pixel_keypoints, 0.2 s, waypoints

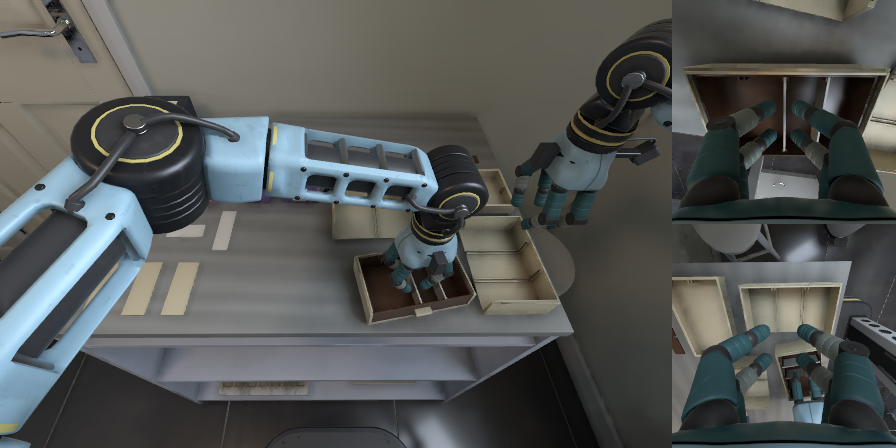R 303 -21 485, 0 60 80, 0 80 -60, 27, tips 18 -22 131, 19 22 131, -19 22 131, -19 -22 131. L 130 87 542, 0 60 80, 98 -15 11, 15, tips 19 15 131, 19 -16 131, -19 -16 131, -19 16 131. Base. Head 0 53. Camera 534, 0 -60 -80

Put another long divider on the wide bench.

R745385500692463497702495503t500500500i500501500m500500500r500500500 L591519515585575513563581512t500501500i500500500m500500500r500500500 B500500500
